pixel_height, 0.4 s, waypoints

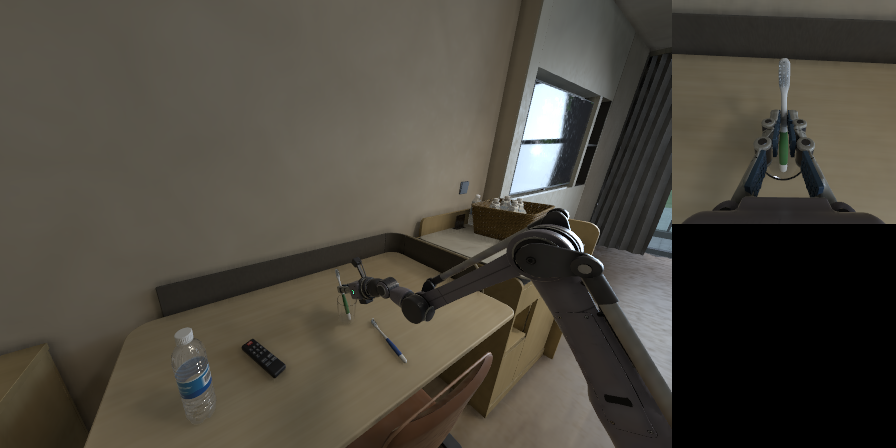R 27 472 714, -49 49 72, 83 1 56, 9. Camera 592, 0 30 95, 100 0 0

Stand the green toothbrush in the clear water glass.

R343288119500500500531
